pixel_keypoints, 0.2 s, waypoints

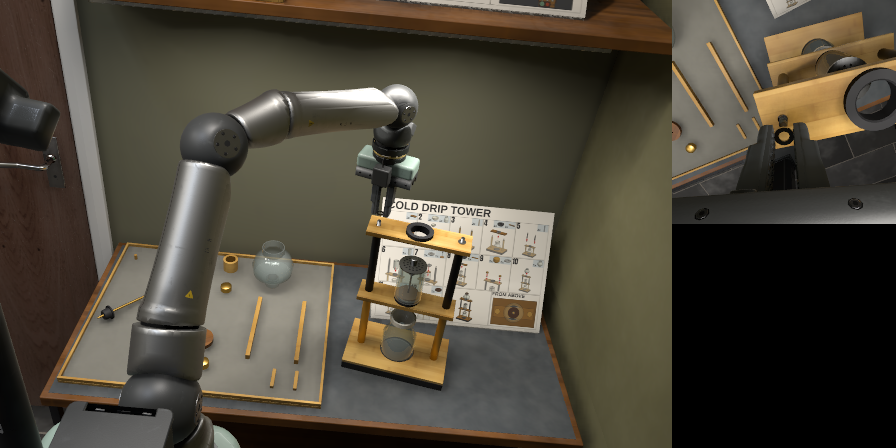R 90 -31 1298, -8 81 58, 92 29 -27, 14. Base. Camera 1910, 8 -81 -59

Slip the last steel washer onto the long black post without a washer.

R552400501537474501550480502 B500500500
